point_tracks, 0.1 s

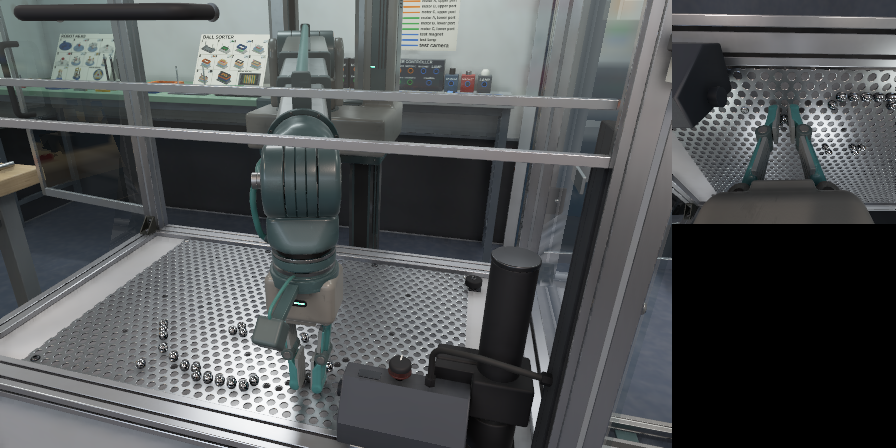R -31 168 532, 0 92 39, -97 -9 21, 11. Camera 382, 0 -92 -39
0: (303.9, 279.7, 0.484)
1: (320.3, 375.1, 0.529)
2: (293.7, 370.9, 0.535)

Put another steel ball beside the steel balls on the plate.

0: (303.8, 277.5, 0.483)
1: (319.4, 373.2, 0.528)
2: (294.4, 369.3, 0.534)
